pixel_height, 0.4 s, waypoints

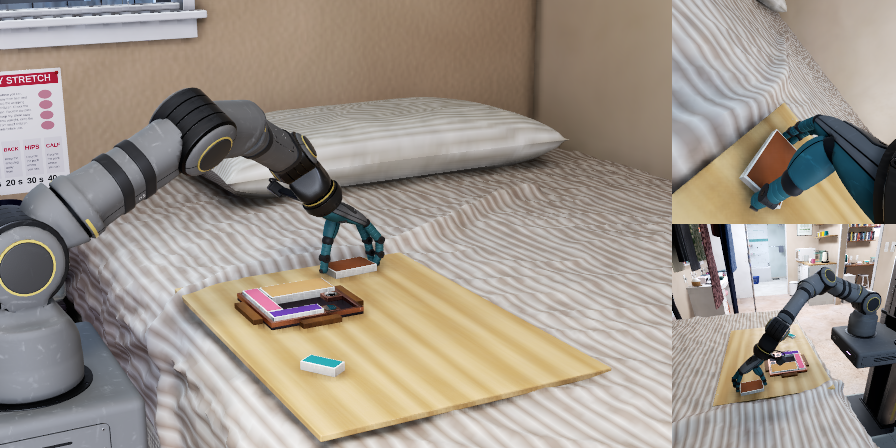R 12 524 1632, 0 100 0, 87 0 50, 80, tips 13 -7 104, 18 85 105, 3 85 105. Base. Camera 546, 0 27 96, 100 2 0

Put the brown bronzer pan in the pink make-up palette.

R348261023500500500479t500512502i500493502m500497501 B500500500
